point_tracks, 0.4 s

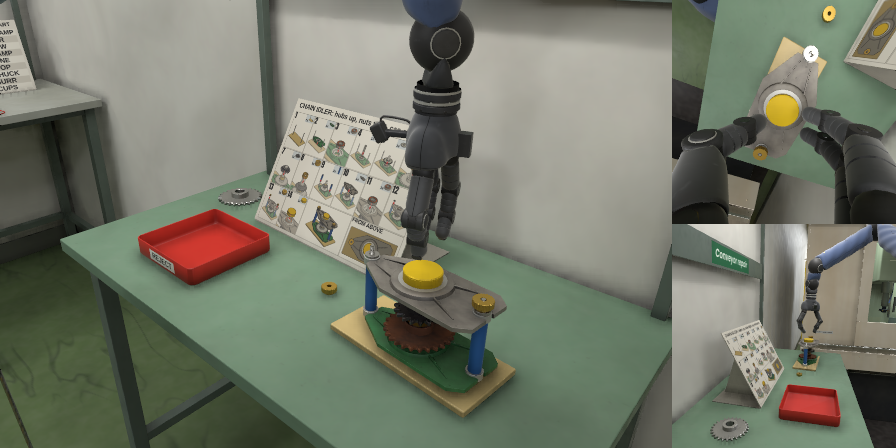R 128 14 782, 0 90 44, 42 -40 81, 45, tips 0 -35 177, 15 33 178, -15 33 178. Base. Camera 562, 0 -90 -44
0: (431.6, 151.7, 0.729)
1: (418.4, 242.4, 0.755)
2: (431.8, 223.3, 0.808)
3: (0.000, -0.035, 0.177)
4: (0.015, 0.033, 0.178)
5: (-0.015, 0.033, 0.178)
base: (0.000, 0.000, 0.000)

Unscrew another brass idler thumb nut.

0: (486.0, 163.9, 0.664)
1: (455.6, 257.3, 0.703)
2: (495.3, 245.6, 0.730)
